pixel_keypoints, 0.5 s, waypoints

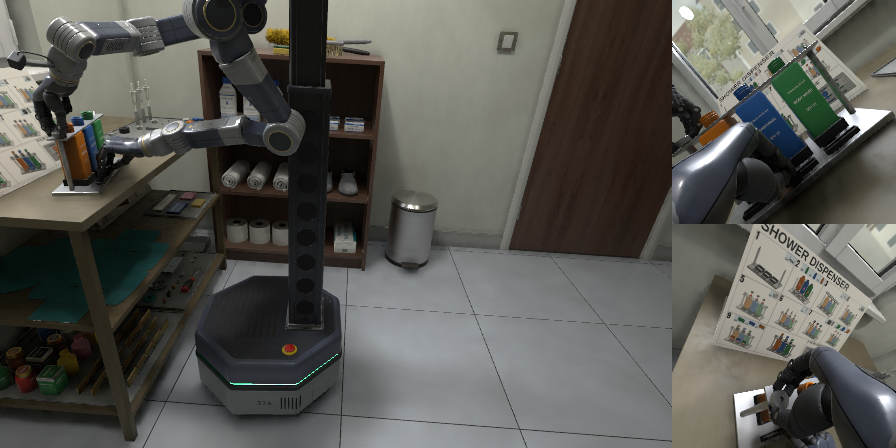R -669 -223 983, -5 89 44, -87 -26 41, 17, tips 13 30 125, 24 61 125, 6 62 125, -10 41 58, -21 40 52. L -637 -156 1154, -62 70 36, 79 55 28, 0, tips 12 -48 122, 21 -49 125, 4 -52 127, -12 -47 121, -28 -49 110. Base. Camera 1199, 5 -89 -45

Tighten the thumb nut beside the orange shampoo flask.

R209282501225361504220359499t504518494i498494498m499491496r500501498l500502498 L293369501278421501271415501t503501501i500506498m500505498r500500500l500500500 B500500500
